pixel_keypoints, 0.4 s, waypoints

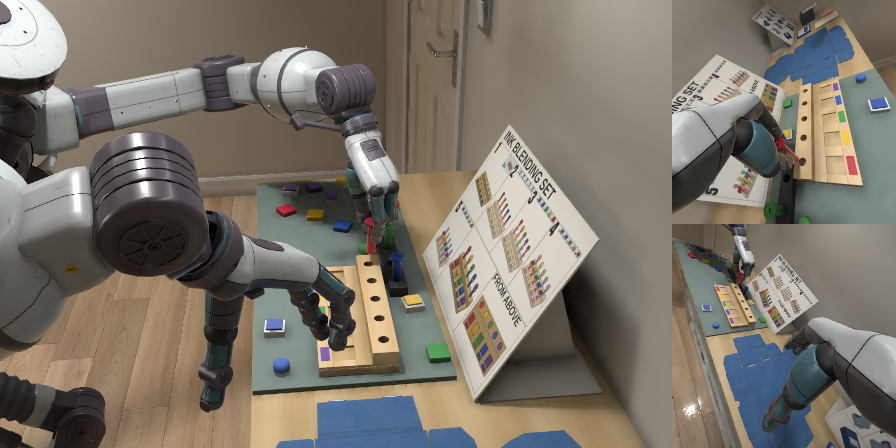R -62 134 750, 3 88 47, 74 -34 59, 119, tips 21 -14 152, 30 130 154, 6 130 155. L 66 11 1331, 5 89 46, -50 -38 78, 2, tips 21 -41 153, 24 -72 154, 9 -55 79. Base. Camera 763, -3 -88 -48

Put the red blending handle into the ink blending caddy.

R428544500t500500500i500500500 L533424503532514501537520504t501490497i502509497m500500500 B500500500
